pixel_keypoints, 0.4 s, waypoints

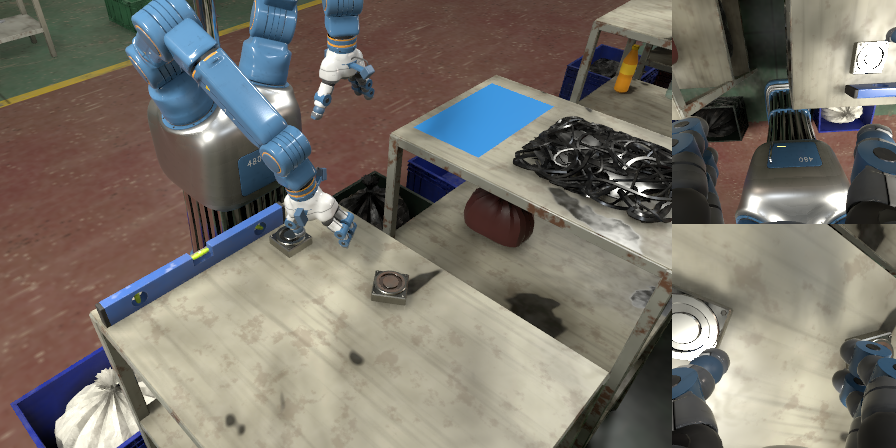R -29 15 1139, 29 67 68, 89 8 -45, 88, tips 0 -56 116, 15 55 118, -15 55 118. L 12 -271 1200, 0 77 64, -71 45 -54, 115, tips 0 72 116, 15 -71 117, -15 -71 117. Camera 832, 0 -76 -64

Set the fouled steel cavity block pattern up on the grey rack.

R477458491483507500518535469t500500500i500500500m500500500
